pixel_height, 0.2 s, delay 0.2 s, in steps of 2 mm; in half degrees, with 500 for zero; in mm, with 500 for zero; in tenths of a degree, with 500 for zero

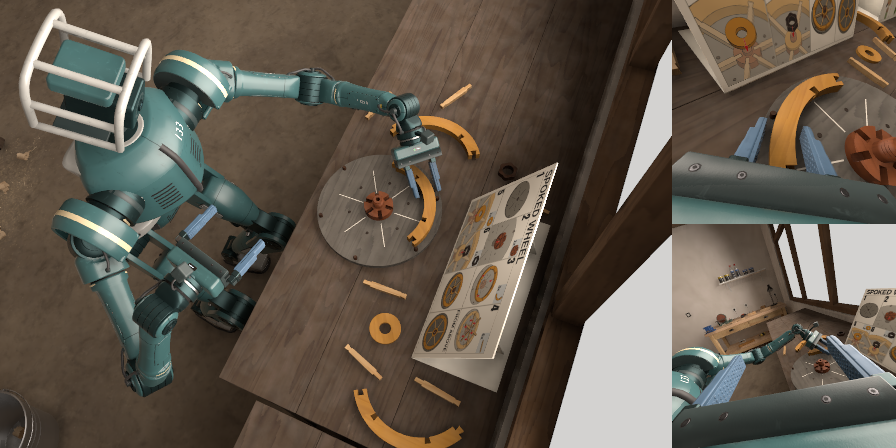R -308 936 451, 60 7 80, 79 9 -60, 110. L 72 1251 684, 23 62 -75, -96 0 -29, 46. Base. Camera 2081, -11 90 43, 99 12 0

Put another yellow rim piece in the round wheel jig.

R233228572 L426183430
